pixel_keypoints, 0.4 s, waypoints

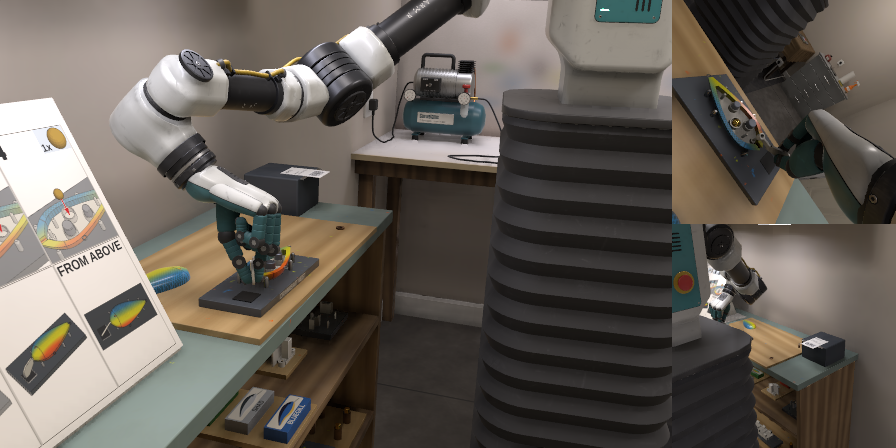R -100 60 838, 9 99 11, 100 -9 2, 0, tips 15 37 124, 17 50 125, 7 45 64, -10 42 57, -21 42 52. Base. Camera 352, 3 -96 -28

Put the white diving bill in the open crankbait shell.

R416429502407574500426574498t502509497i501498499m500500500r500500500l500500500 B500500500
